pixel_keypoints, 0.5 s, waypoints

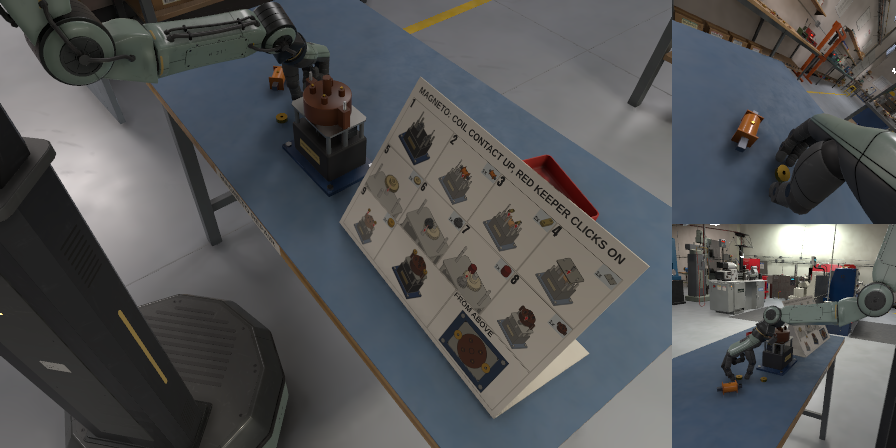R -70 -301 1182, 5 64 77, 42 -71 56, 34, tips 19 31 148, 31 82 150, 8 87 150, -14 51 70. Base. Camera 738, -2 -64 -77

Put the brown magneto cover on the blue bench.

R464234500460322490478287510t501478500i500522500m500520500r500498509 B500500500
